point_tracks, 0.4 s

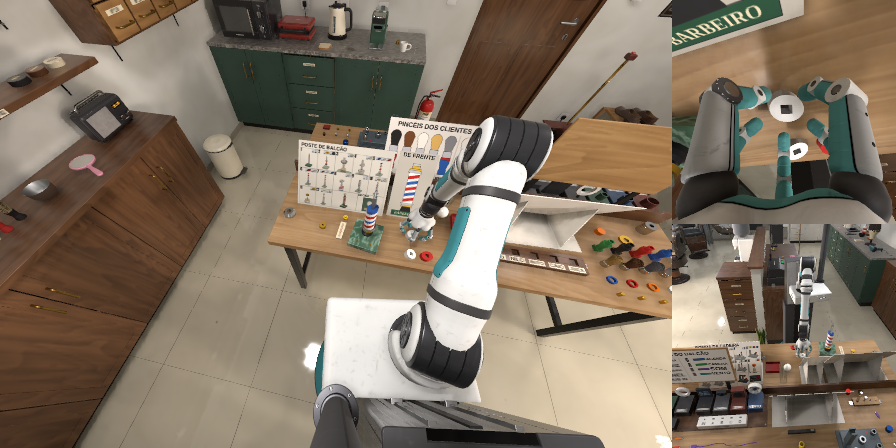R 342 36 992, -5 53 84, 19 84 -52, 60, tips 0 -37 146, 38 -13 146, 23 32 146, -21 29 146, -35 -12 146. Base. Camera 888, 0 -54 -84
0: (422.4, 215.9, 0.891)
1: (409.0, 223.5, 1.012)
2: (415.6, 238.9, 0.971)
3: (0.000, -0.037, 0.146)
4: (0.038, -0.013, 0.146)
5: (0.023, 0.032, 0.146)
6: (-0.021, 0.029, 0.146)
7: (-0.035, -0.012, 0.146)
base: (0.000, 0.000, 0.000)

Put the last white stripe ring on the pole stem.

0: (420.7, 212.8, 0.882)
1: (404.6, 220.1, 1.004)
2: (416.6, 236.3, 0.964)
3: (0.000, -0.042, 0.147)
4: (0.040, -0.013, 0.146)
5: (0.025, 0.034, 0.147)
6: (-0.025, 0.035, 0.146)
7: (-0.040, -0.013, 0.147)
